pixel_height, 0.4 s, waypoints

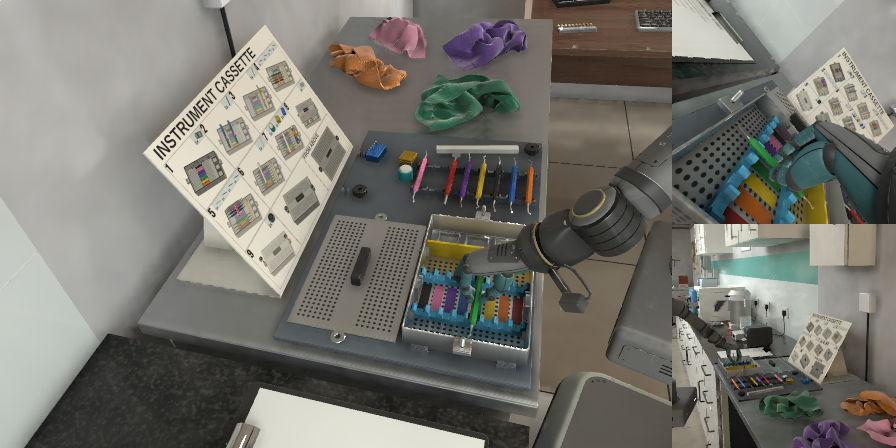R 138 604 494, -11 99 11, -93 -14 34, 4, tips 12 31 104, 18 47 106, 4 48 105. Base. Camera 642, -7 67 74, 99 11 0

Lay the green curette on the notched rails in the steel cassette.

R476297033500500500496t502517493i499488495m499495497 B500500500
